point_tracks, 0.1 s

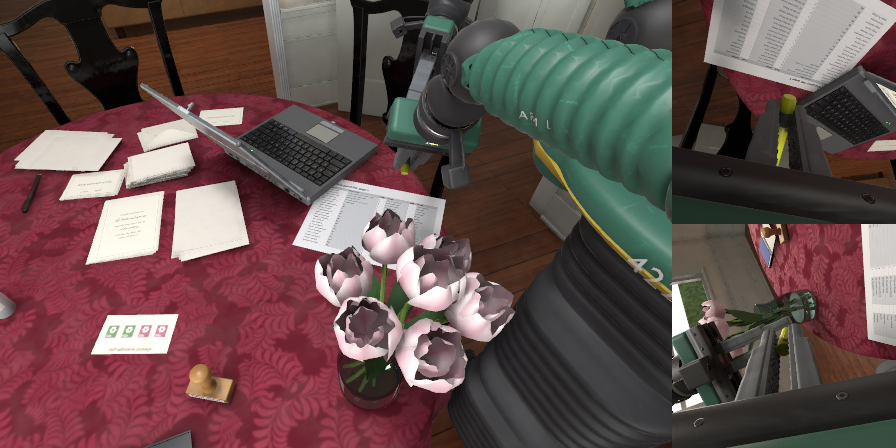R 123 -188 622, -36 91 -22, 10 27 96, 11. L 112 -101 596, -9 17 98, -98 -16 -6, 11. Camera 590, -2 -66 -75
0: (431.1, 51.6, 0.649)
1: (410.0, 104.3, 0.607)
2: (408.3, 114.9, 0.637)
10: (430.8, 127.8, 0.478)
11: (395.6, 157.9, 0.595)
12: (414.7, 161.3, 0.597)

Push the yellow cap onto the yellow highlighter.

0: (431.0, 54.0, 0.647)
1: (409.9, 108.7, 0.610)
2: (408.8, 116.0, 0.630)
10: (431.1, 125.9, 0.478)
11: (397.5, 156.0, 0.595)
12: (413.3, 158.8, 0.597)
